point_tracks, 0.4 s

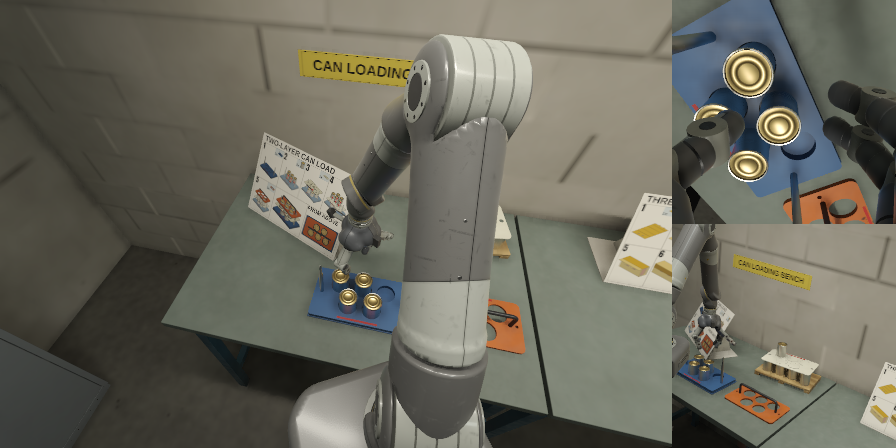R 58 100 932, -1 63 78, 66 -58 48, 63, tips 0 -44 175, 30 42 178, 0 42 178, -30 125 157. Base. Camera 927, 0 -65 -76
0: (357.7, 232.3, 0.838)
1: (345.9, 266.7, 0.912)
2: (364.0, 248.5, 0.952)
3: (0.000, -0.044, 0.175)
4: (0.030, 0.042, 0.178)
5: (0.000, 0.042, 0.178)
6: (-0.030, 0.125, 0.157)
base: (0.000, 0.000, 0.000)

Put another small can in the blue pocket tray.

0: (386.6, 209.8, 0.855)
1: (372.5, 245.6, 0.927)
2: (389.4, 228.5, 0.968)
3: (0.000, -0.045, 0.176)
4: (0.030, 0.043, 0.178)
5: (0.000, 0.043, 0.178)
6: (-0.030, 0.124, 0.157)
